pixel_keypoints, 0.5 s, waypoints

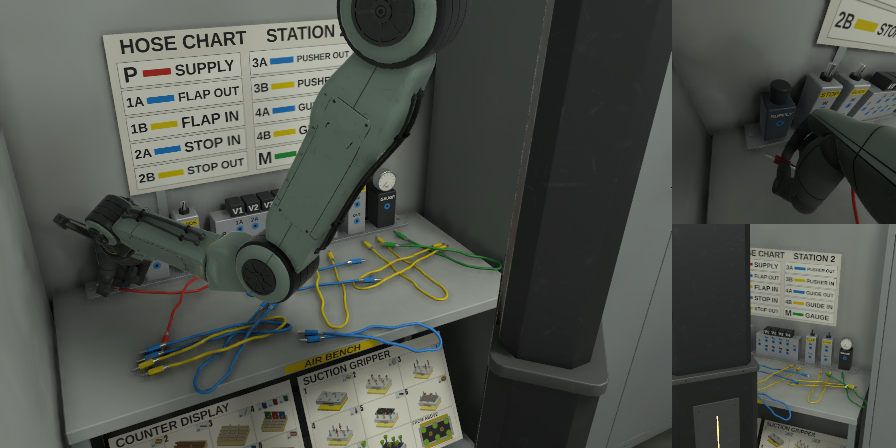R -466 139 1210, -38 84 38, 22 -32 92, 0, tips 22 44 128, 24 68 131, 8 54 76, -13 51 67. Base. Camera 733, 0 -89 -46

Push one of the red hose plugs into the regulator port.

R294526492273593500285592499t504525484i506476482m500499500r500499500 B500500500
